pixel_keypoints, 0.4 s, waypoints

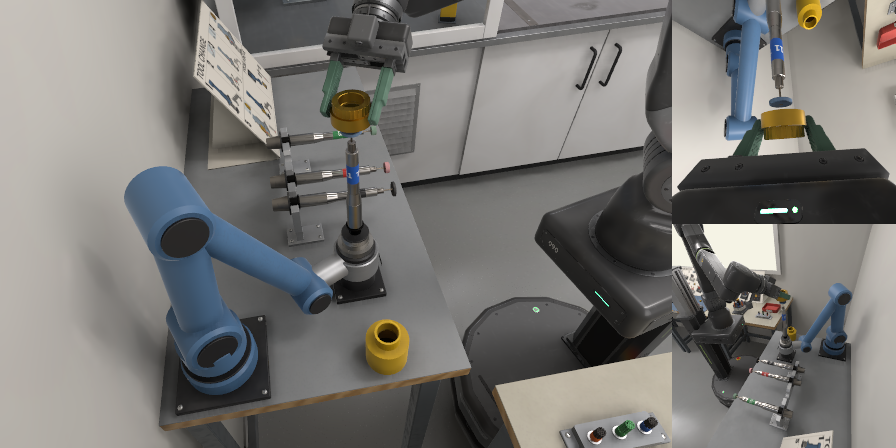R 19 -154 604, -26 96 -7, 93 23 -29, 58. Camera 758, -6 -66 -75

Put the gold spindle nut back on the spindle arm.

R516347682495453663536453692
